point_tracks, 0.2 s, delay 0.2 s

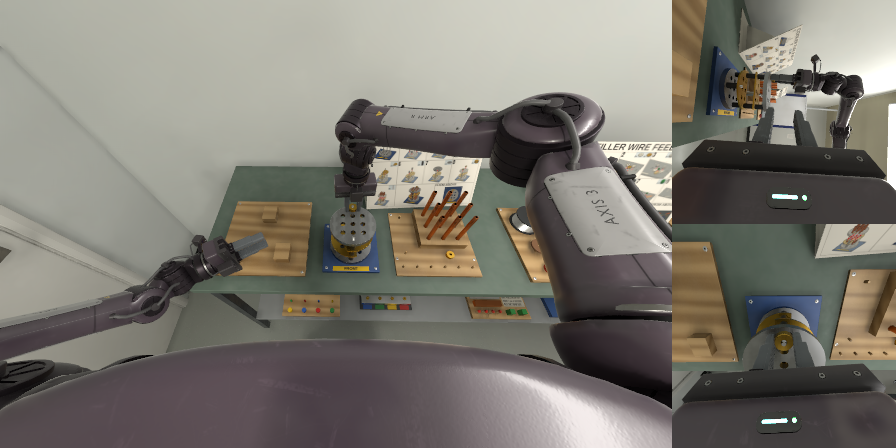R 52 -52 691, 0 56 83, 100 -6 4, 25. L -197 45 586, 88 -40 27, 0 -56 -83, 28. Base. Head 0 56. Camera 1563, 0 -56 -83
0: (354.5, 177.8, 0.591)
1: (344.6, 206.5, 0.690)
2: (359.0, 205.7, 0.692)
10: (213.0, 260.6, 0.554)
11: (257.1, 235.4, 0.566)
12: (262.3, 244.4, 0.606)
base: (0.000, 0.000, 0.000)
head: (-0.002, 0.978)

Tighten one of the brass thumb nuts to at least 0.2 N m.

0: (354.4, 177.3, 0.592)
1: (347.4, 202.6, 0.698)
2: (355.8, 208.8, 0.685)
10: (212.9, 260.6, 0.554)
11: (257.1, 235.4, 0.566)
12: (262.2, 244.4, 0.606)
